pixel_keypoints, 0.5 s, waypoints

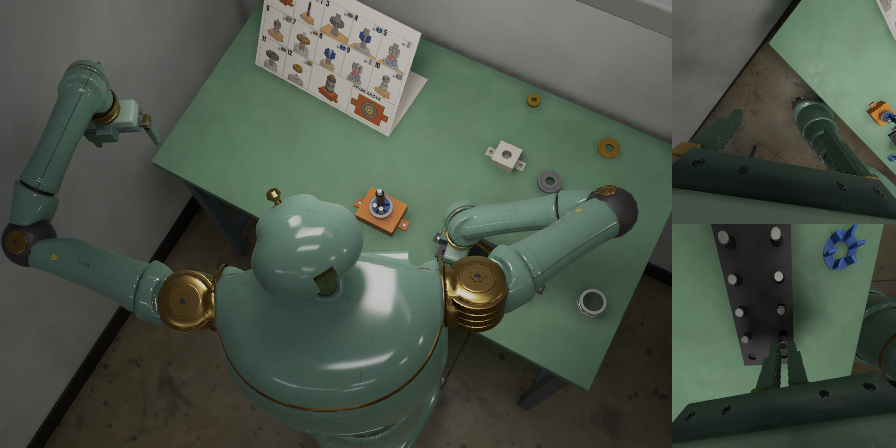R 280 67 1698, 9 33 94, -34 90 -28, 10. L -419 -170 1484, 9 33 94, 100 -3 -8, 110. Base. Camera 2548, -9 -33 -94

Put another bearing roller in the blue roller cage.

R540471498545493496539503499 L269330500 B500500500
